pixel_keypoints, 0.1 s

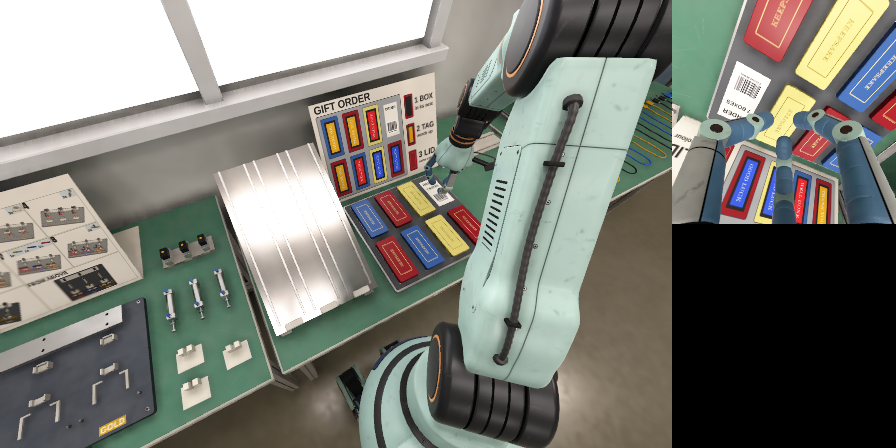R 295 -114 768, -1 56 83, -90 36 -26, 24, tips 0 -21 146, 17 10 147, -17 10 146. Base. Head -28 56. Camera 1516, 0 -56 -83

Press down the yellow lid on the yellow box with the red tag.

R637391456627437464610447459t500496500i505503500m495503500 B500500500
